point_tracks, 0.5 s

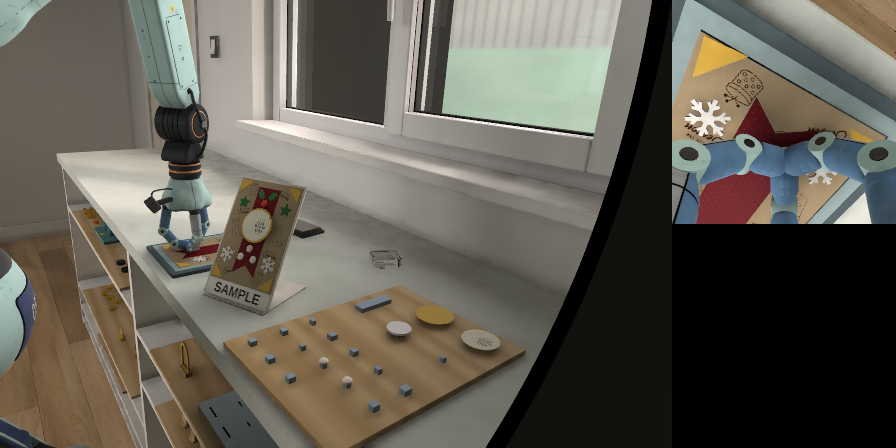R -295 51 969, -4 95 31, -58 -28 76, 0, tips 0 -5 132, 6 3 132, -5 3 132. Base. Camera 373, 4 -95 -31
0: (185.4, 190.4, 0.931)
1: (190.7, 249.6, 0.961)
2: (187.2, 246.5, 0.976)
3: (0.000, -0.005, 0.132)
4: (0.006, 0.003, 0.132)
5: (-0.005, 0.003, 0.132)
base: (0.000, 0.000, 0.000)

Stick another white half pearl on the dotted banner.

0: (206.8, 169.5, 0.944)
1: (213.6, 230.6, 0.964)
2: (205.1, 224.2, 0.998)
3: (0.000, -0.022, 0.134)
4: (0.019, 0.010, 0.132)
5: (-0.018, 0.010, 0.132)
